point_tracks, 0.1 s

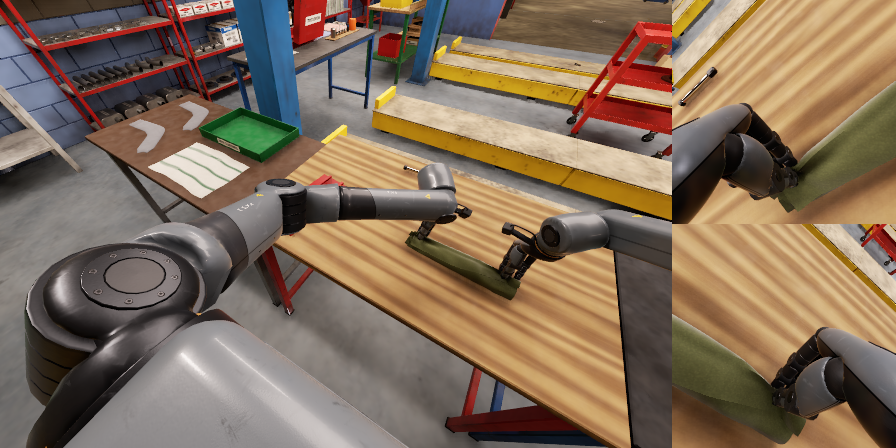R 451 128 655, -19 81 55, 56 -37 74, 0, tips 16 40 124, 24 53 125, 6 52 125, -13 48 121. L 264 28 742, -19 81 56, -56 38 -74, 0, tips 16 -34 124, 24 -50 125, 6 -49 125, -14 -43 56. Base. Camera 623, 0 -65 -76
0: (532.7, 235.6, 0.588)
1: (504.2, 273.0, 0.647)
2: (504.6, 269.1, 0.662)
3: (0.016, 0.040, 0.124)
4: (0.024, 0.053, 0.125)
5: (0.006, 0.052, 0.125)
6: (-0.013, 0.048, 0.121)
10: (439.2, 197.9, 0.674)
11: (421.4, 233.7, 0.734)
12: (423.3, 231.0, 0.749)
13: (0.016, -0.034, 0.124)
14: (0.024, -0.050, 0.125)
15: (0.006, -0.049, 0.125)
16: (-0.014, -0.043, 0.056)
base: (0.000, 0.000, 0.000)

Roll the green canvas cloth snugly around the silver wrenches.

0: (531.7, 233.4, 0.603)
1: (503.8, 271.3, 0.656)
2: (504.0, 267.8, 0.671)
3: (0.021, 0.071, 0.108)
4: (0.022, 0.034, 0.116)
5: (0.006, 0.042, 0.120)
10: (440.3, 196.6, 0.691)
11: (421.9, 232.4, 0.744)
12: (423.6, 230.1, 0.760)
13: (0.021, -0.069, 0.108)
14: (0.022, -0.031, 0.116)
15: (0.006, -0.034, 0.115)
16: (-0.013, -0.042, 0.057)
